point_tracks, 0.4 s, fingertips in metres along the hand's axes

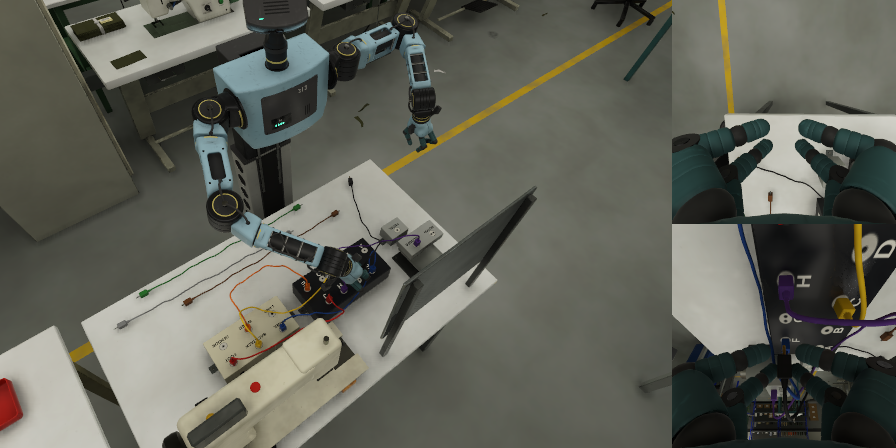R 66 152 1297, 34 24 91, -61 -68 41, 20, tips 19 -19 109, 19 18 108, -19 14 130, -19 -13 130. L 296 -293 1513, 10 46 88, 61 67 -41, 24, tips 19 20 109, 19 -20 109, -19 -21 131, -19 21 131. Base. Camera 1306, 6 -55 -83
0: (343.7, 266.3, 1.188)
1: (360.4, 276.7, 1.288)
2: (352.2, 267.3, 1.305)
3 thumb: (0.019, -0.019, 0.109)
4 index: (0.019, 0.018, 0.108)
5 middle: (-0.019, 0.014, 0.130)
6 ring: (-0.019, -0.013, 0.130)
10: (419.7, 119.5, 1.407)
11: (421.3, 145.5, 1.504)
12: (412.8, 138.3, 1.522)
13 thumb: (0.019, 0.020, 0.109)
14 index: (0.019, -0.020, 0.109)
15 middle: (-0.019, -0.021, 0.131)
16 ring: (-0.019, 0.021, 0.131)
base: (0.000, 0.000, 0.000)

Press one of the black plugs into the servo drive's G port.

0: (343.1, 271.0, 1.217)
1: (359.6, 280.8, 1.318)
2: (351.5, 271.5, 1.335)
4 index: (0.019, 0.018, 0.109)
5 middle: (-0.019, -0.002, 0.123)
6 ring: (-0.019, 0.003, 0.123)
10: (419.7, 119.5, 1.407)
11: (421.2, 145.5, 1.504)
12: (412.9, 138.3, 1.522)
